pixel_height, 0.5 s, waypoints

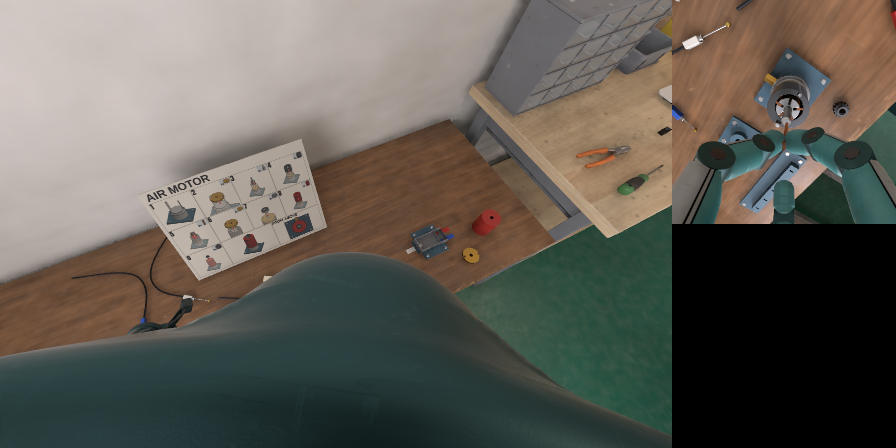R -339 675 27, -6 100 5, 48 7 -87, 25, tips 0 -8 153, 8 5 153, -39 23 153. Base. Camera 840, 0 90 44, 100 0 0

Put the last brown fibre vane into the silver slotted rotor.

R193342137499524501485t500503498i494497497m500500500 B500500500
